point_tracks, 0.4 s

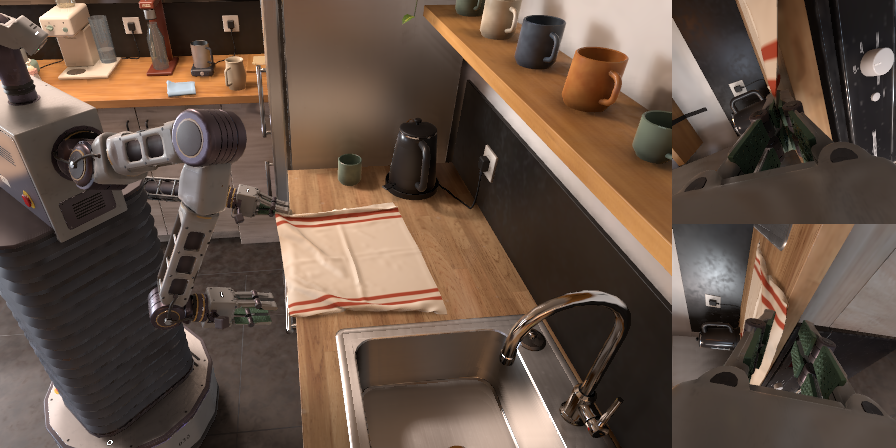R -173 206 1163, 86 11 50, -36 82 45, 34. L -164 -47 1493, 96 21 16, -26 77 58, 2. Camera 898, 1 -79 -61
0: (215.1, 306.8, 1.103)
1: (267.0, 299.4, 1.151)
2: (260.4, 315.8, 1.175)
10: (244.0, 199.8, 1.473)
11: (281.6, 210.8, 1.499)
12: (283.0, 205.4, 1.487)

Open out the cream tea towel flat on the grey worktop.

0: (215.9, 305.4, 1.111)
1: (267.8, 298.4, 1.156)
2: (261.4, 314.5, 1.181)
10: (244.0, 199.9, 1.473)
11: (281.6, 210.7, 1.499)
12: (282.9, 205.7, 1.487)
